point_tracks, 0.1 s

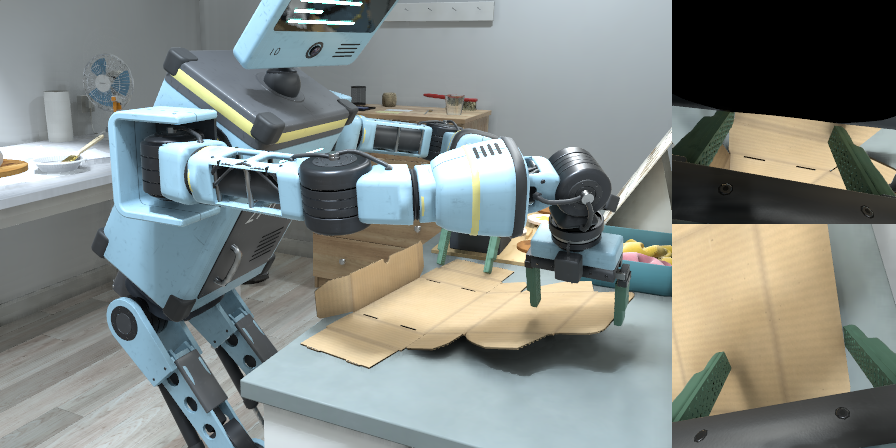R 347 118 964, 19 83 52, 82 15 -54, 107. L 258 79 1338, -22 97 -11, 83 13 -54, 89. Base. Camera 447, 1 -96 -27
0: (575.1, 236.8, 0.902)
1: (531.7, 295.4, 0.999)
2: (621.7, 315.0, 0.930)
10: (475.4, 204.4, 1.351)
11: (489.4, 266.7, 1.309)
12: (438.4, 257.8, 1.367)
base: (0.000, 0.000, 0.000)

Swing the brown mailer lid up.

0: (575.2, 244.2, 0.903)
1: (533.3, 301.8, 1.001)
2: (622.6, 322.8, 0.928)
10: (477.2, 210.7, 1.351)
11: (489.2, 274.0, 1.312)
12: (438.3, 262.6, 1.370)
